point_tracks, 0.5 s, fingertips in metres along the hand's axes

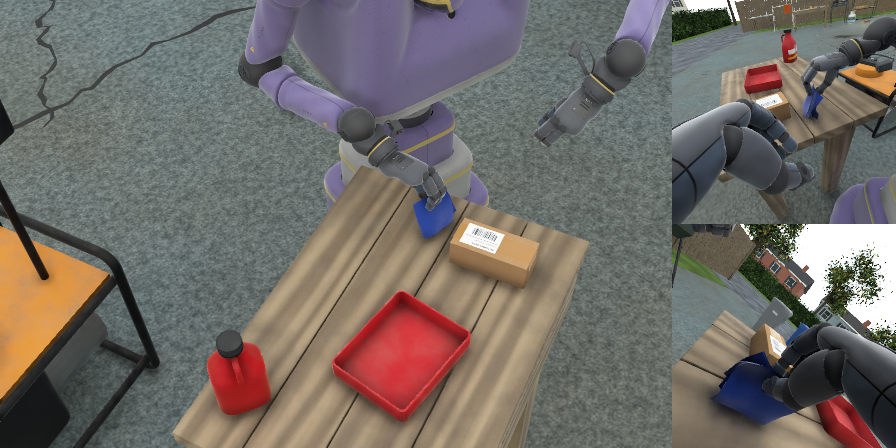R 182 -44 1669, 40 81 44, 61 13 -78, 1, tips 25 30 106, 26 47 105, 7 47 105. L 402 -178 1678, -38 39 84, 50 -68 54, 20, tips 27 -16 106, 26 -52 107, 7 -52 107. Camera 2112, -6 -65 -75
0: (406.9, 147.5, 1.616)
1: (425.3, 199.5, 1.677)
2: (433.1, 200.7, 1.661)
3 thumb: (0.025, 0.030, 0.106)
4 index: (0.026, 0.047, 0.105)
5 middle: (0.007, 0.047, 0.105)
10: (580.6, 100.0, 1.577)
11: (546.1, 124.9, 1.688)
12: (538.6, 137.7, 1.667)
13 thumb: (0.027, -0.016, 0.106)
14 index: (0.026, -0.052, 0.107)
15 middle: (0.007, -0.052, 0.107)

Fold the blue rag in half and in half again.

0: (385.2, 145.0, 1.662)
1: (401.9, 195.1, 1.727)
2: (408.8, 196.6, 1.712)
3 thumb: (0.027, 0.041, 0.102)
4 index: (0.026, 0.043, 0.103)
5 middle: (0.007, 0.043, 0.103)
10: (580.6, 100.1, 1.577)
11: (546.2, 124.9, 1.688)
12: (538.6, 137.9, 1.667)
13 thumb: (0.027, -0.017, 0.106)
14 index: (0.026, -0.052, 0.106)
15 middle: (0.007, -0.052, 0.106)
